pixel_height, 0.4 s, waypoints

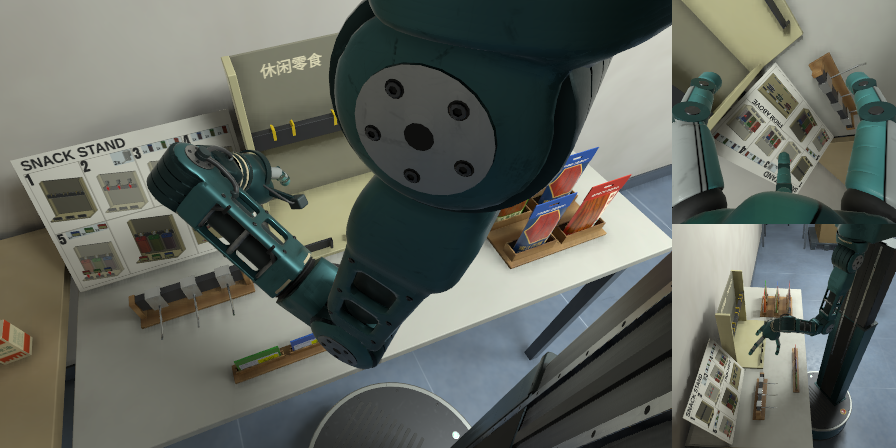R -176 536 464, -17 92 36, -75 11 -65, 148, tips 0 -84 153, 73 42 153, -73 42 153. Base. Camera 765, -3 79 62, 100 3 0

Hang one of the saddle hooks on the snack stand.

R246206230500500500500 B556503567
